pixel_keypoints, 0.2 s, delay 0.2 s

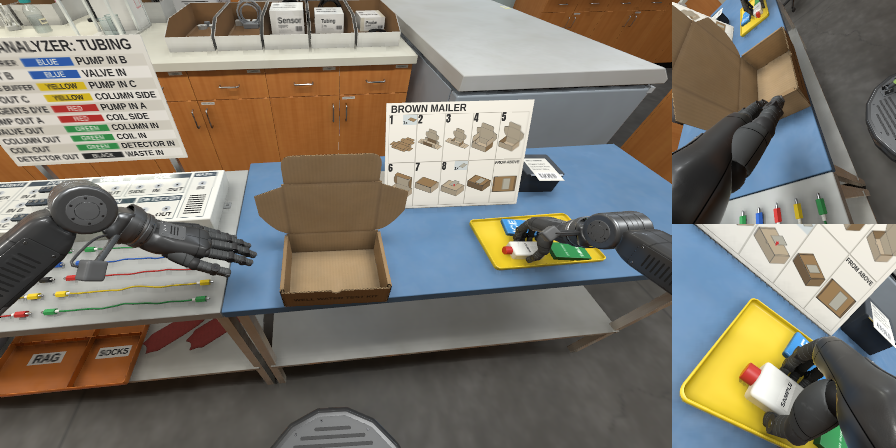R 498 67 719, 0 68 74, -5 -74 68, 41, tips 16 18 124, 21 75 125, 4 75 125, -13 74 122, -28 73 109. L -272 102 546, -9 69 72, -94 17 -28, 30, tips 55 -104 74, 26 -144 97, 4 -153 102, -18 -145 97, -39 -120 88. Base. Head -3 46. Camera 1396, 0 -67 -74

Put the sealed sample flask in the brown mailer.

R723467435699530449689510437t500518496i500490498m500495499r500497499l500498500 L345515500353577502375570499t500500501i500500500m500501500r500500500l499498496 E499500
